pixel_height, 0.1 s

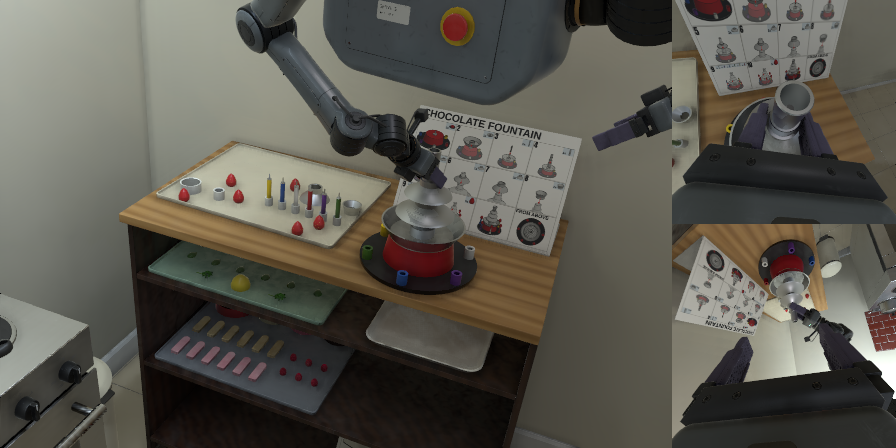R 542 432 1178, -58 64 50, -65 0 -76, 94. L 260 637 1385, 56 64 52, 68 0 -73, 44. Base. Camera 861, 4 49 87, 100 -7 0

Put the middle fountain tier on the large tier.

R612133429 L430176223499500500514 B500500500
